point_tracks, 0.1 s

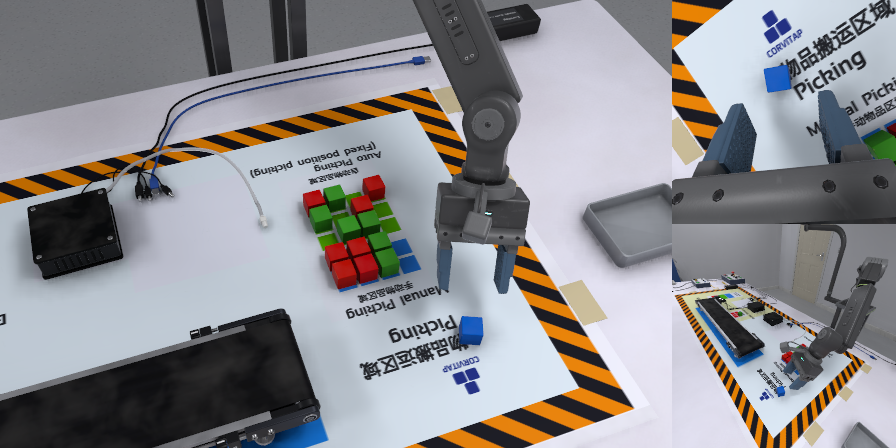R 159 61 797, -4 94 34, -100 -6 4, 56. Camera 731, 1 -62 -78
0: (483.6, 175.6, 0.757)
1: (504.4, 277.2, 0.796)
2: (438.6, 272.9, 0.799)

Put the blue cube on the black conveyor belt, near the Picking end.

0: (486.3, 179.1, 0.760)
1: (506.6, 280.8, 0.797)
2: (441.0, 275.9, 0.801)
